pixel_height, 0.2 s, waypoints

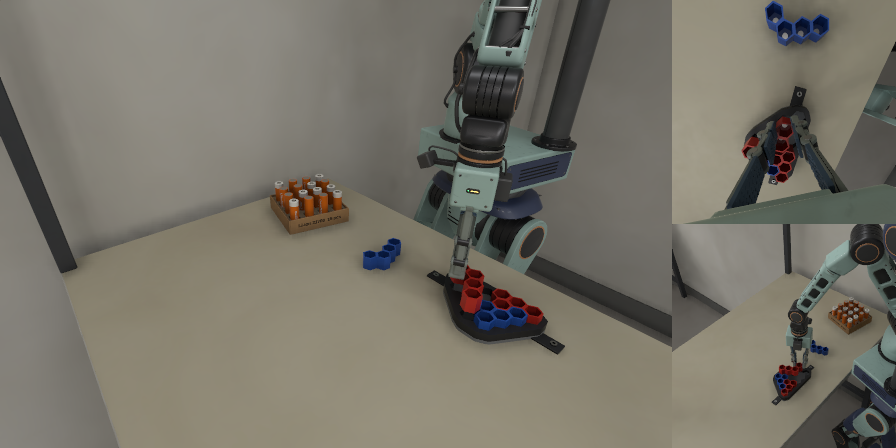R 211 388 549, -1 100 0, 36 1 93, 25. Base. Camera 462, 0 50 87, 100 0 0

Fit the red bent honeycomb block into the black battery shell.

R458263069500500500491
